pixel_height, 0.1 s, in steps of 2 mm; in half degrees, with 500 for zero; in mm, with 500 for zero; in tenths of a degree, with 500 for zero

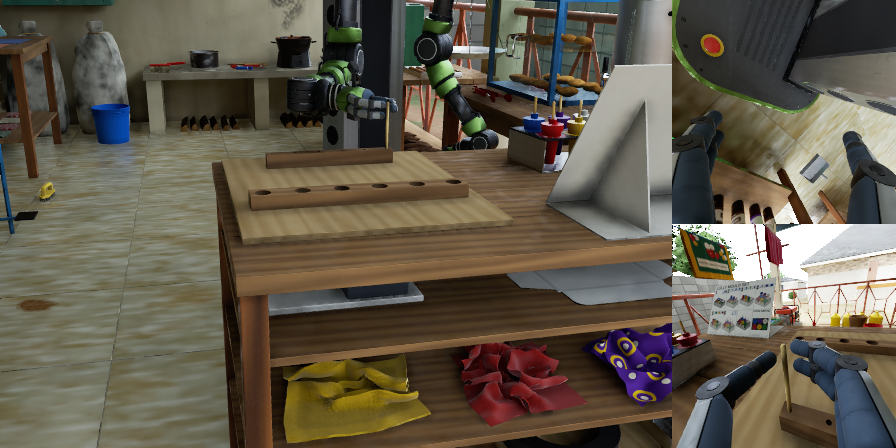R 108 253 1457, 56 3 -83, -83 0 -56, 16, tips 0 -17 145, 12 15 146, -12 17 146. L 349 654 2241, -34 91 23, -76 -41 51, 126, tips 0 75 145, 12 -74 147, -12 -74 146. Base. Camera 1179, 0 33 94, 100 -1 0

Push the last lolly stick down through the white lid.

R385108463500500500496t500502500i500498500m500497500 L436186262500500500500t500500500i500500500m500500500 B500500500
